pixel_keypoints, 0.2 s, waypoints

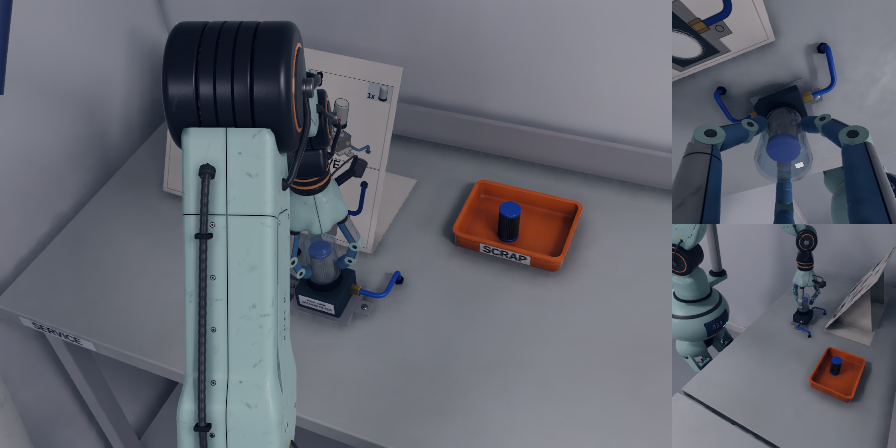R -21 49 1122, 10 70 70, 24 67 -70, 44, tips 0 -30 146, 25 15 146, -27 15 146. Base. Camera 917, -10 -70 -70

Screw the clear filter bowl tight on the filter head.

R475459499482530494488566503t500507498i491496497m509495497
